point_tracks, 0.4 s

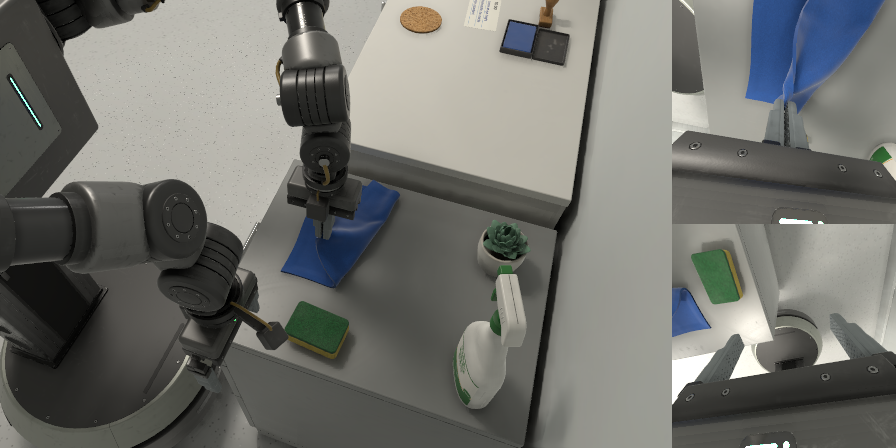R -140 162 746, 0 56 83, -34 78 -53, 110. L -21 10 948, -3 63 78, 95 25 -16, 3. Camera 886, 0 -56 -83
0: (215.8, 303.0, 0.647)
1: (251.6, 301.3, 0.780)
2: (209.8, 387.0, 0.711)
10: (323.9, 181.1, 0.855)
11: (329.0, 230.7, 0.946)
12: (316.2, 227.3, 0.950)

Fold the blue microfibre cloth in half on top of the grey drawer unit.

0: (215.8, 303.2, 0.647)
1: (251.7, 301.5, 0.781)
2: (209.9, 387.2, 0.712)
10: (308.3, 187.3, 0.836)
11: (317.5, 232.7, 0.933)
12: (304.2, 229.2, 0.937)
